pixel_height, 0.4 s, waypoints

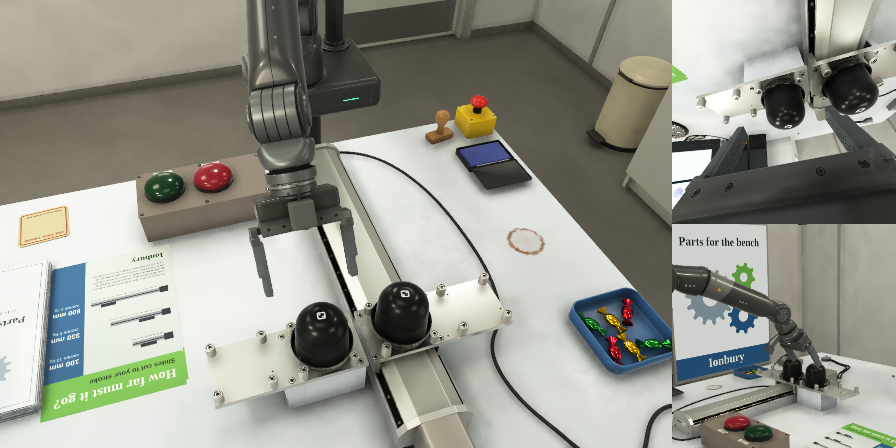R -34 580 463, 17 82 -54, 95 0 30, 110. Camera 757, 0 72 70, 100 0 0

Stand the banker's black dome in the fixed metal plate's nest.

R314298154500500500500
